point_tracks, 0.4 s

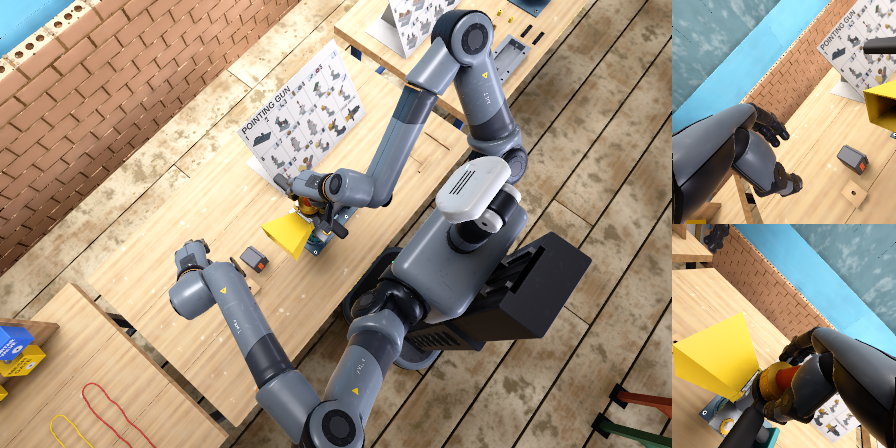R -69 -57 1044, 1 29 96, -85 -50 16, 62, tips 17 7 123, 27 85 125, 6 86 125, -13 40 66. L -304 95 985, 1 29 96, 51 82 -25, 53, tips 16 -12 124, 27 -81 125, 6 -81 125, -13 -40 66. Base. Camera 1302, 0 -29 -96
0: (304.0, 182.4, 0.929)
1: (321.5, 208.5, 1.038)
2: (294.2, 192.6, 1.051)
3: (0.017, 0.007, 0.123)
4: (0.027, 0.085, 0.125)
5: (0.006, 0.086, 0.125)
6: (-0.013, 0.040, 0.066)
10: (190.4, 251.9, 0.870)
11: (214.3, 276.0, 0.975)
12: (201.0, 250.2, 0.994)
13: (0.016, -0.012, 0.124)
14: (0.027, -0.081, 0.125)
15: (0.006, -0.081, 0.125)
16: (-0.013, -0.040, 0.066)
base: (0.000, 0.000, 0.000)

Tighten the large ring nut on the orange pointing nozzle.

0: (305.2, 181.9, 0.930)
1: (324.4, 202.9, 1.043)
2: (292.5, 197.9, 1.047)
3: (0.017, 0.007, 0.124)
4: (0.027, 0.086, 0.125)
5: (0.006, 0.087, 0.125)
10: (190.4, 251.7, 0.869)
11: (214.3, 276.0, 0.975)
12: (200.9, 250.0, 0.993)
13: (0.016, -0.011, 0.124)
